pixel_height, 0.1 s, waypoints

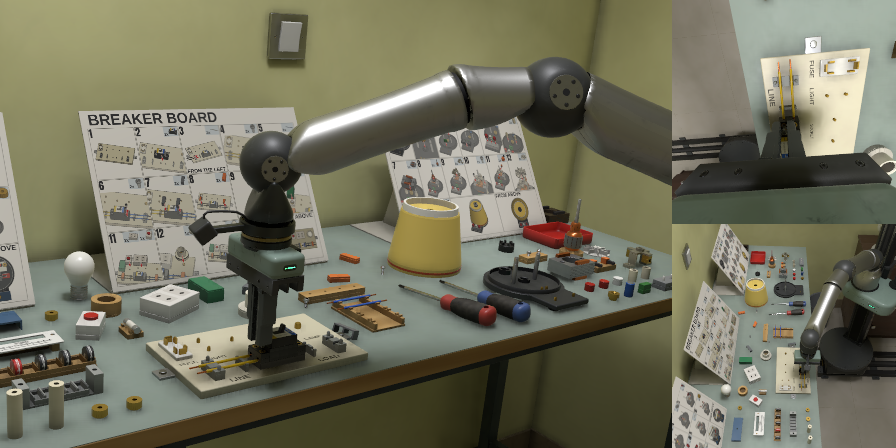R -60 440 1031, 0 100 0, -59 0 80, 8. Camera 500, 2 27 96, 100 -9 0

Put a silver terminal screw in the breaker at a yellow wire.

R259333058500500500499
